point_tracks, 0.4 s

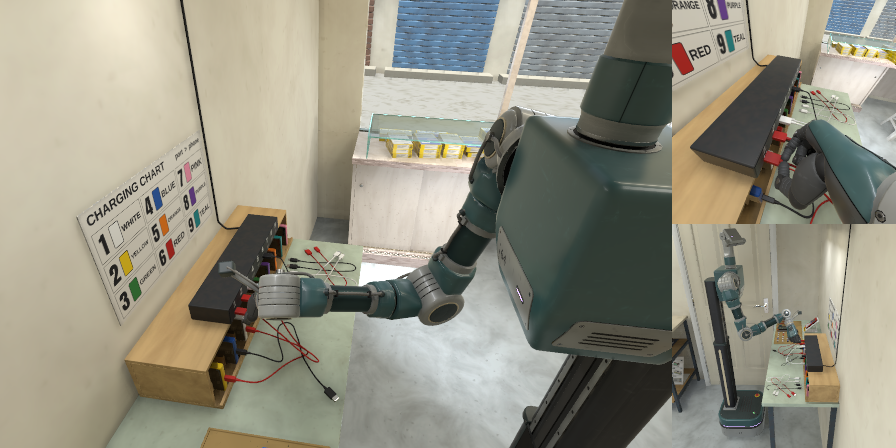R -191 200 805, -52 69 49, 18 -48 86, 0, tips 17 39 106, 19 54 108, 6 43 74, -10 40 66, -21 39 60. Base. Camera 731, 3 -84 -54
0: (271.7, 280.7, 0.746)
1: (245.8, 317.6, 0.797)
2: (249.4, 311.3, 0.814)
3: (0.017, 0.039, 0.106)
4: (0.019, 0.054, 0.108)
5: (0.006, 0.043, 0.074)
6: (-0.010, 0.040, 0.066)
7: (-0.021, 0.039, 0.060)
base: (0.000, 0.000, 0.000)

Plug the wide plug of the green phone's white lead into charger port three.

0: (267.4, 280.0, 0.744)
1: (241.3, 317.0, 0.794)
2: (244.9, 310.7, 0.811)
3: (0.018, 0.047, 0.106)
4: (0.020, 0.048, 0.107)
6: (-0.010, 0.040, 0.065)
7: (-0.021, 0.039, 0.059)
